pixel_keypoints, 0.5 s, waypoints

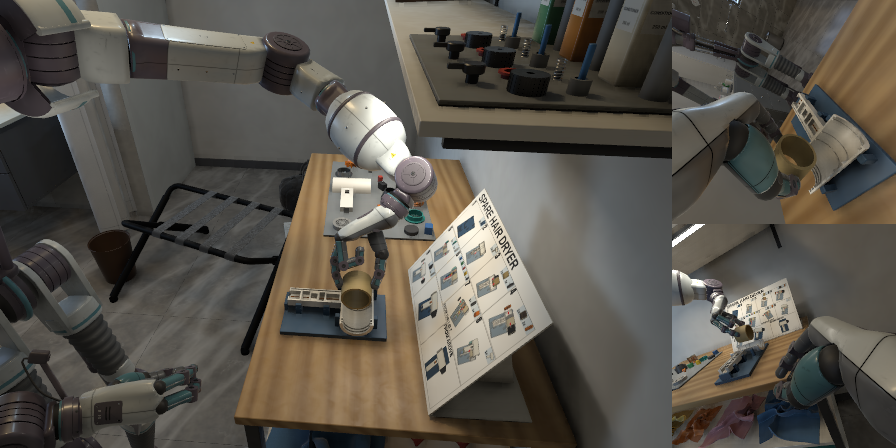R -283 279 765, 39 -1 92, 92 -2 -39, 6, tips 22 45 153, 30 71 155, 6 71 154. L 45 123 900, -4 100 3, 100 4 -7, 36, tips 22 -19 153, 22 -96 155, 9 -55 79. Base. Camera 728, 2 -83 -56

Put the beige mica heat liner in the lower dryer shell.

R293761500341721501354724499t500501499i500500500m500500500 L522526517528608510510606508t501490499i501509499m500500500 B500500500
